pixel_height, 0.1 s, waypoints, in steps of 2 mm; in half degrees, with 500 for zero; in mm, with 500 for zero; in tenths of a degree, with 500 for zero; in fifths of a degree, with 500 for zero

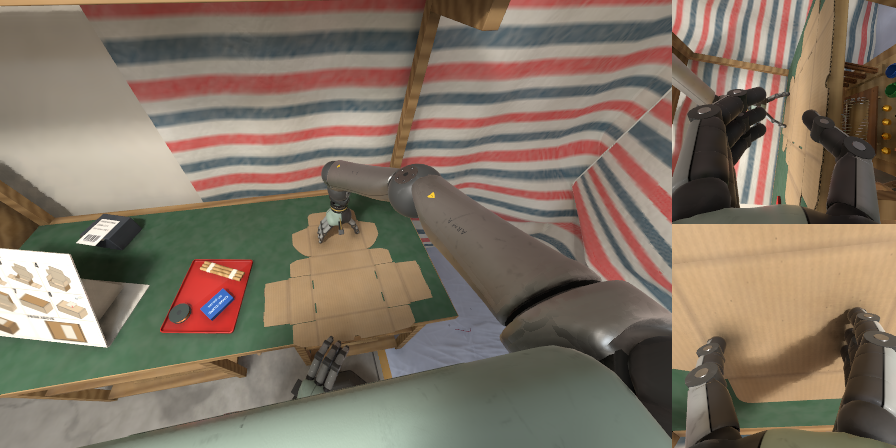R 10 707 542, 0 100 0, -99 0 -16, 126, tips 0 -76 145, 23 74 147, 0 74 146, -23 74 147. L 5 665 121, 49 1 87, 8 100 -6, 39, tips 0 30 145, 23 -27 147, 0 -27 147, -23 -27 147. Base. Head -10 50. Camera 1468, 0 77 64, 100 0 0

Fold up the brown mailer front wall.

R337232380499500499500t500501500i500500500m500500500r500500500 L336352395498498498501t500500500i500500500m500500500r500500500 B500500500 E497501
